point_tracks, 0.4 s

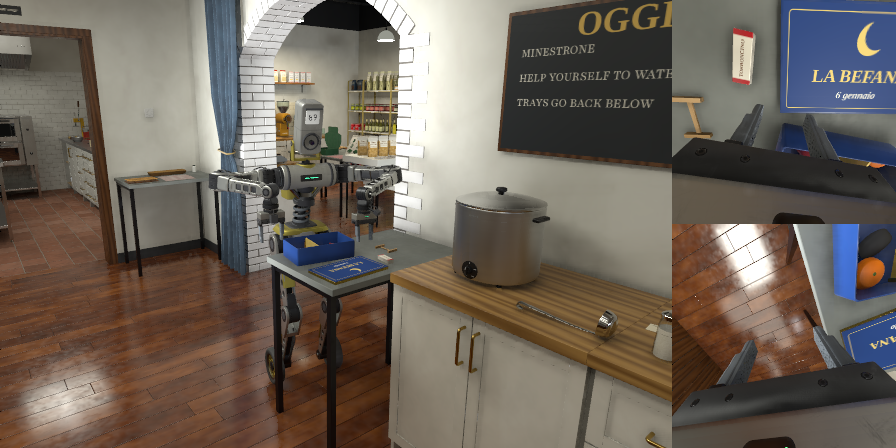R -277 63 2073, 0 97 26, 89 -11 44, 79. L 132 66 2235, 2 98 20, -89 11 -45, 56. Base. Camera 743, 0 -97 -25
0: (269.9, 210.4, 2.042)
1: (259.8, 239.0, 2.051)
2: (281.6, 236.0, 2.095)
10: (363.3, 211.9, 2.211)
11: (356.3, 238.3, 2.217)
12: (370.4, 236.3, 2.252)
base: (0.000, 0.000, 0.000)

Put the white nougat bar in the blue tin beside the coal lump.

0: (269.9, 210.4, 2.042)
1: (259.7, 239.0, 2.051)
2: (281.6, 236.0, 2.095)
10: (381.3, 214.6, 2.209)
11: (374.5, 241.0, 2.215)
12: (388.3, 238.9, 2.249)
